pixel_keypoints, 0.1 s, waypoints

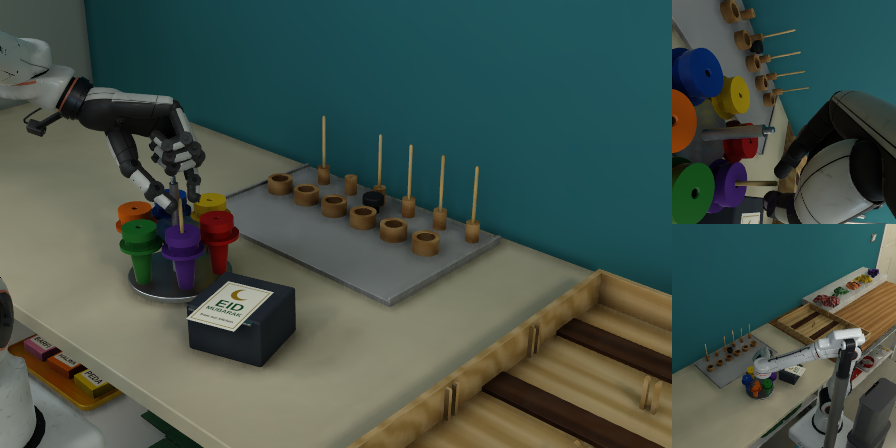R -234 -43 1447, 48 87 -8, 77 -38 51, 6, tips 21 46 177, 22 86 178, 9 62 105, -14 57 94, -30 56 84. Base. Camera 779, 0 -90 -44

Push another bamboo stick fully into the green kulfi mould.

R304312487335420488348412486t500499500i499501500m500499500r500500500l500500500 B500500500
